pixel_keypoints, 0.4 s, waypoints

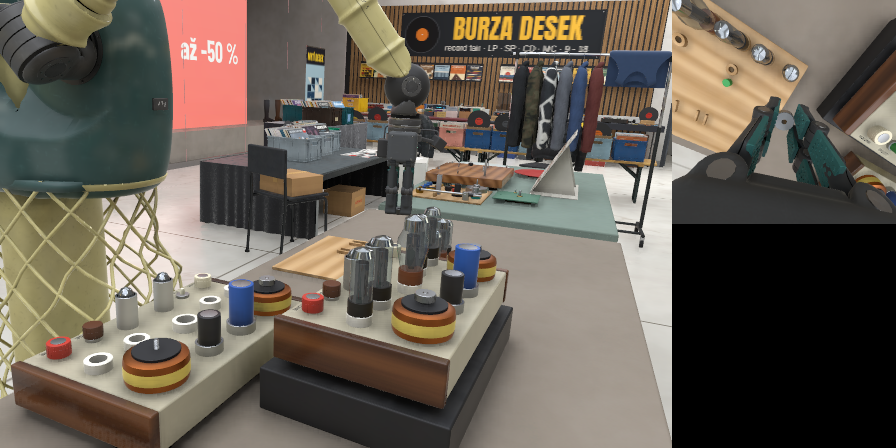R 128 -41 1075, -4 97 25, -18 24 -95, 21. Base. Camera 409, 4 -97 -25

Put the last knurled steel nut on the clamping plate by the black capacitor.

R548347427543442420545445437 B500500500
